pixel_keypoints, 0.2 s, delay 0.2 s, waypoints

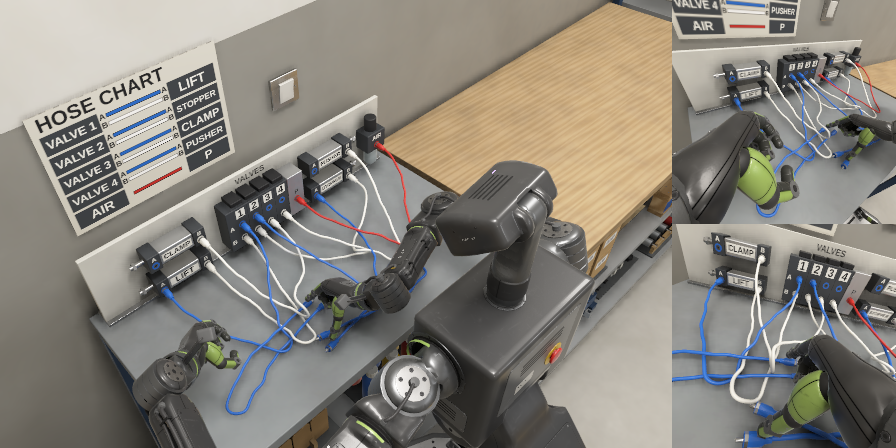R -35 208 1373, -41 72 56, -50 -69 52, 67, tips 16 -10 124, 15 102 125, 6 43 74, -10 40 66, -21 39 60. L -194 235 1154, 62 30 73, 46 61 -64, 14, tips 17 -27 106, 17 -68 108, 6 -43 74, -10 -40 66, -22 -40 59. Base. Camera 1147, -4 -71 -70

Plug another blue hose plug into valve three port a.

R503590508490664509471615509t500497499i500503499m500500500r500500499l501500500 L348667500401693498394671502i501499500m500500500r500500499l500500500 B500500500
